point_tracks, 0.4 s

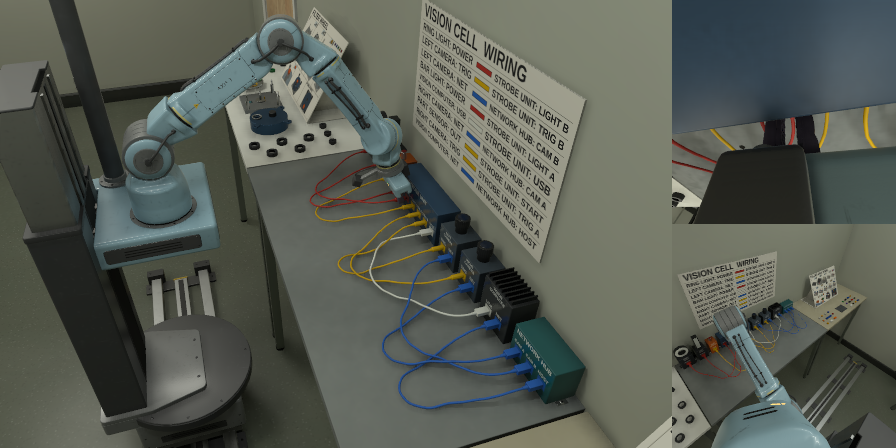R 166 -76 1454, 29 71 64, 29 58 -76, 10. Base. Camera 863, -1 -80 -61
0: (387.1, 159.1, 1.376)
1: (395.1, 191.4, 1.465)
2: (399.3, 197.5, 1.442)
base: (0.000, 0.000, 0.000)

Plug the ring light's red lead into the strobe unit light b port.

0: (390.3, 158.7, 1.378)
1: (398.9, 192.0, 1.463)
2: (401.8, 196.1, 1.447)
